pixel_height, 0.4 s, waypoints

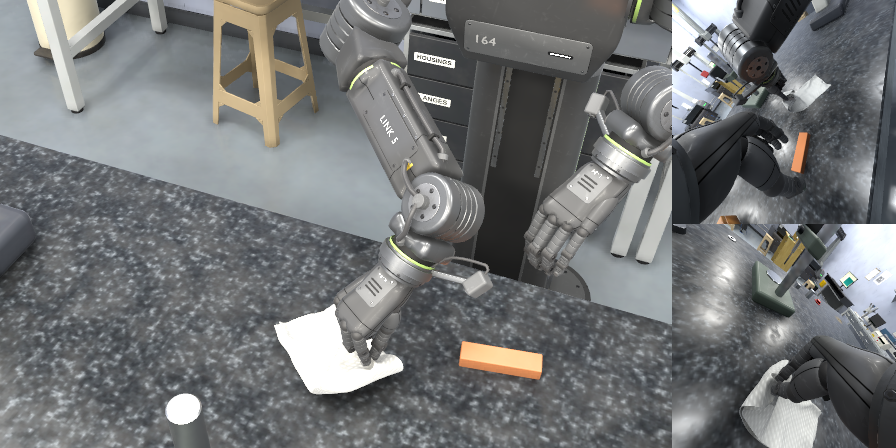R 34 769 573, -2 100 -1, -84 -2 -54, 0, tips 12 32 105, 15 44 106, 5 38 53, -8 36 47, -18 35 42. L 258 688 671, 0 100 0, 85 0 53, 49, tips 13 -8 104, 18 -70 105, 3 -70 105, -10 -70 102, -23 -72 92. Camera 836, 0 70 72, 100 0 0

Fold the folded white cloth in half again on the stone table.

R358352045500501500500t501513495i501490496m500500500r500499501l501499501 L556245148500500500501t500500500m500500500r500500500l500500500
